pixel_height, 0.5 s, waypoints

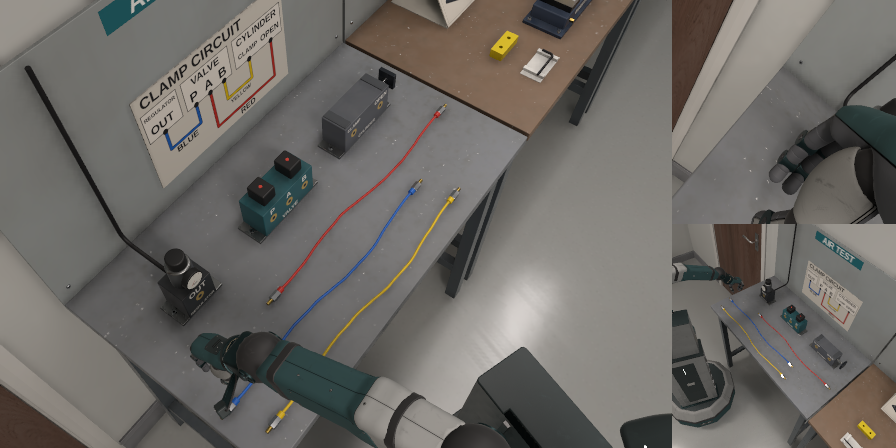R -226 1131 398, -5 100 -5, -77 -1 63, 27, tips 15 26 124, 21 68 125, 4 68 125. Base. Camera 1238, -1 85 53, 100 1 0

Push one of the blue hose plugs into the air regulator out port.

R228385077499501500499t500500500i500500501m500501501
